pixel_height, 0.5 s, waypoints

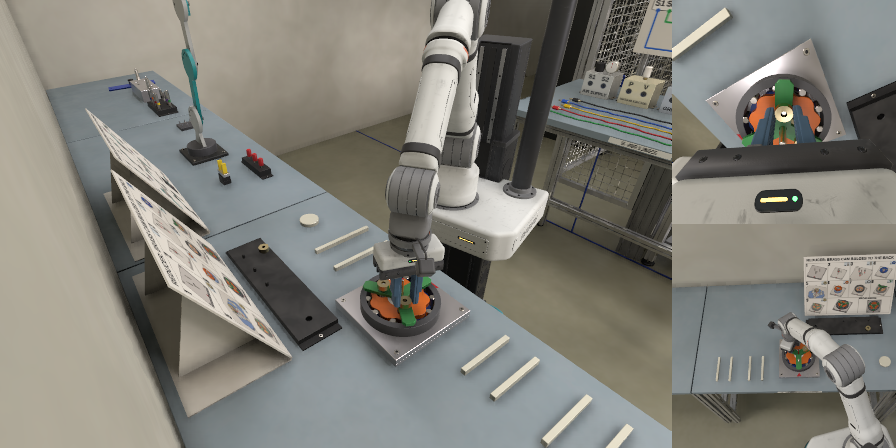R 103 542 545, 0 100 0, -98 0 -21, 24. Camera 619, -3 56 82, 100 4 0

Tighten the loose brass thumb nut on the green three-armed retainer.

R404296077500535500515
